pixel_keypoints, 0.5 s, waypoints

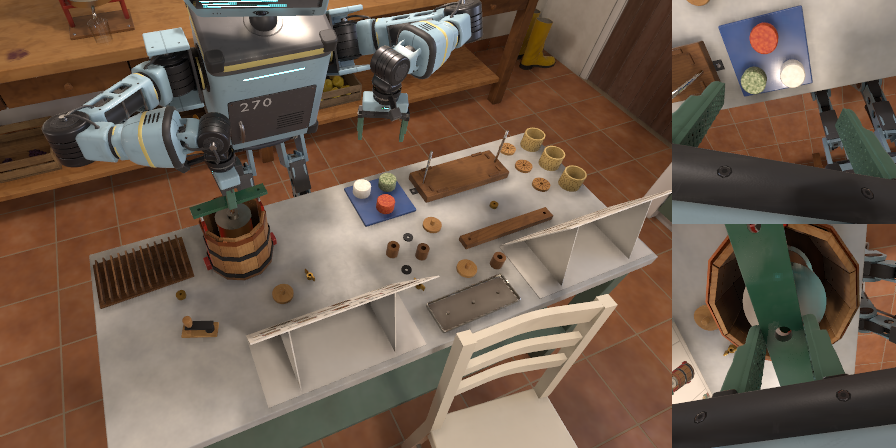R -268 -64 1147, -3 63 78, -46 -70 55, 34. L 120 -238 1223, -3 63 78, -100 -6 1, 100. Base. Camera 1094, 3 -63 -78

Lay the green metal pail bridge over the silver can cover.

R385413505395469513392460497 L548310500 B500500500
